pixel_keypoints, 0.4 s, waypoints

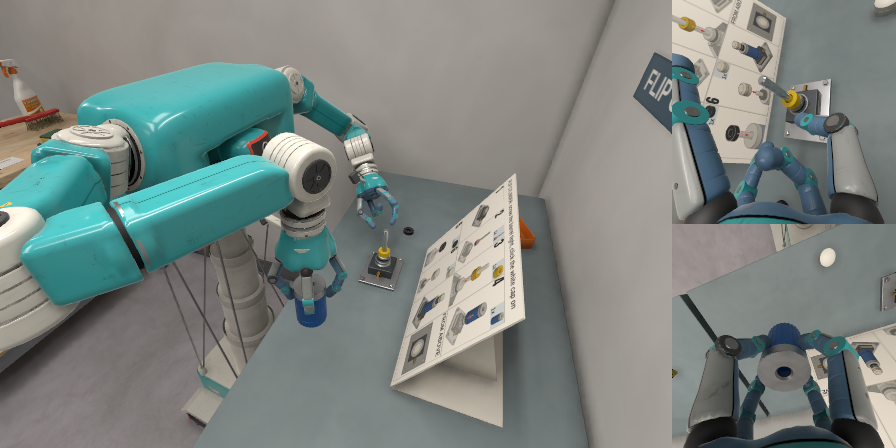R -41 105 541, 1 81 58, 100 -5 5, 44, tips 0 -28 123, 28 0 123, 0 30 123, -29 0 123. L 116 -4 883, 25 93 -27, -95 18 -27, 36, tips 0 25 123, 98 0 106, 0 -25 123, 17 0 79. Base. Camera 1481, 0 -81 -58

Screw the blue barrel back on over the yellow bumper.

R502456640490547620517540627t500512496i482497493m499484494r518497493 L539418565547480574566470586t500500500i500500500m500500500r500500501 B500500500
